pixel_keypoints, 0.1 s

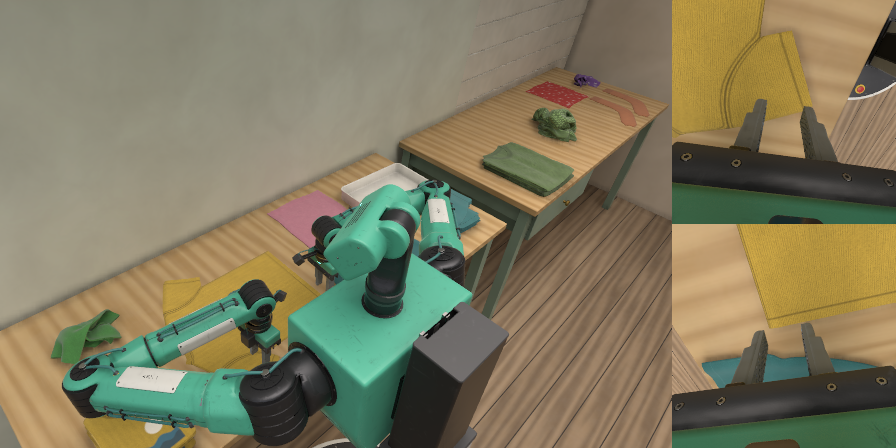R -36 185 1472, -6 78 62, -66 -50 56, 36. L -197 338 1263, -6 78 62, 74 45 -50, 36. Base. Camera 1946, 6 -78 -62

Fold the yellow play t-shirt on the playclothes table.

R491558517495609516482593515 L426659521435712520421692521 B500500500
